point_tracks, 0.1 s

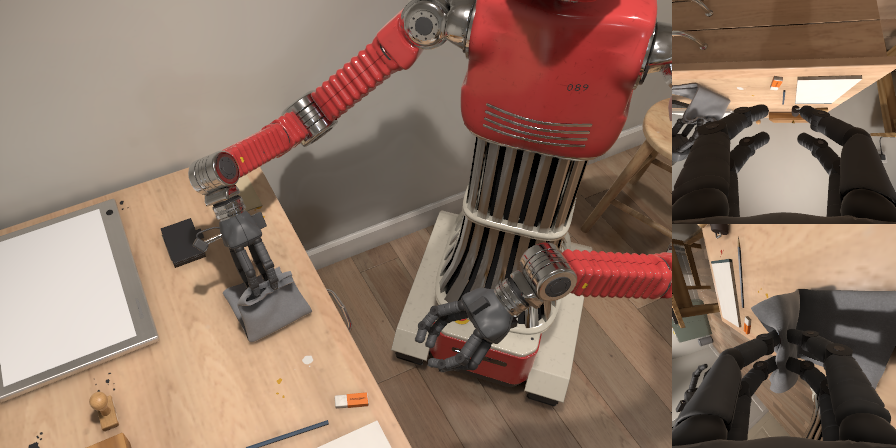R -142 120 1316, 37 91 16, -33 -3 94, 0, tips 18 -6 147, 18 9 146, -18 7 144, -18 -11 148. L 170 220 1171, -74 60 29, 33 71 -63, 34, tips 18 25 147, 18 -25 147, -18 -25 147, -18 25 146. Camera 1793, -4 -65 -76
0: (237.5, 228.3, 1.297)
1: (263.1, 285.3, 1.306)
2: (260.8, 284.1, 1.325)
3: (0.018, -0.006, 0.147)
4: (0.018, 0.009, 0.146)
5: (-0.018, 0.007, 0.144)
6: (-0.018, -0.011, 0.148)
10: (489.3, 311.0, 1.136)
11: (439.8, 363.3, 1.154)
12: (426.6, 337.5, 1.188)
13: (0.018, 0.025, 0.147)
14: (0.018, -0.025, 0.147)
15: (-0.018, -0.025, 0.147)
16: (-0.018, 0.025, 0.146)

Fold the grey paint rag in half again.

0: (231.5, 224.5, 1.336)
1: (257.8, 279.7, 1.330)
2: (256.0, 279.8, 1.349)
3: (0.018, 0.023, 0.128)
4: (0.018, -0.030, 0.119)
5: (-0.018, -0.029, 0.120)
6: (-0.018, 0.031, 0.119)
10: (489.2, 311.2, 1.136)
11: (439.7, 363.5, 1.154)
12: (426.6, 337.7, 1.188)
